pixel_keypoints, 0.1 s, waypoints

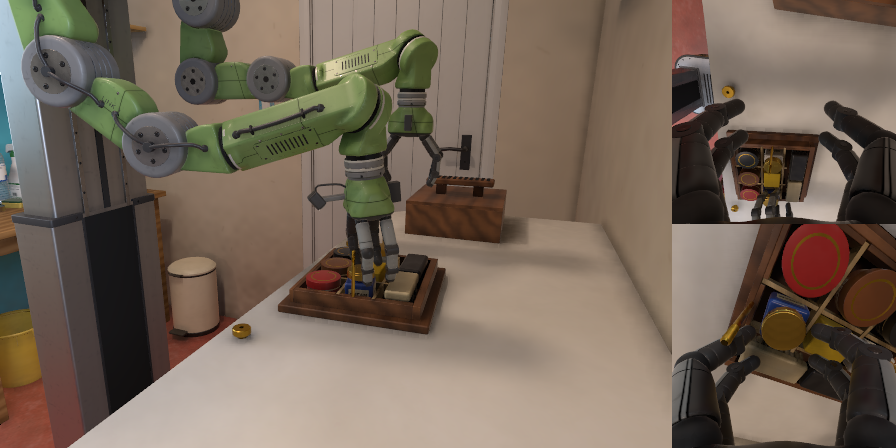R 59 69 756, 10 95 28, -18 -26 95, 55, tips 18 -35 146, 18 35 146, -18 35 147, -18 -35 146. L 156 -99 1012, 0 96 27, 96 8 -27, 79, tips 19 48 146, 18 -48 147, -18 -48 147, -18 48 146. Base. Camera 333, 0 -97 -26

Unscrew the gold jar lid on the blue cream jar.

R529454501542572506530551497t500505500i500495500m500495500r500505500 L573345501595432500546428500t499500500i500500500m500500500 B500500500
